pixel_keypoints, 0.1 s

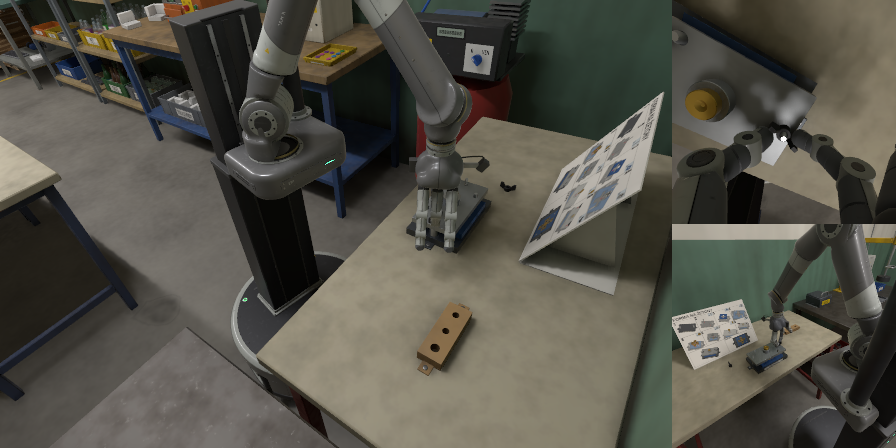R 239 -26 956, 11 75 66, -21 66 -72, 20, tips 0 -24 176, 30 124 157, 0 19 178, -30 125 157. Base. Camera 725, -10 -74 -66

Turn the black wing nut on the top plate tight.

R601421500599479492597487508t500513494i500497502m500472487r500496504 B500500500
